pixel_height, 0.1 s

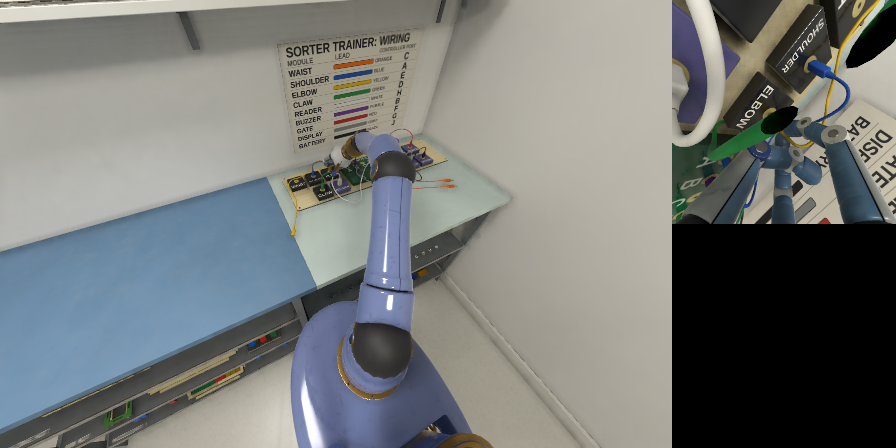R -25 591 830, -46 73 50, -48 -68 56, 14, tips 0 28 103, 9 3 142, -8 3 143. Base. Camera 654, 0 77 64, 100 0 0

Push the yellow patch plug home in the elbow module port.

R330164062500500500486t500499497i488496492m512495492 B500500500
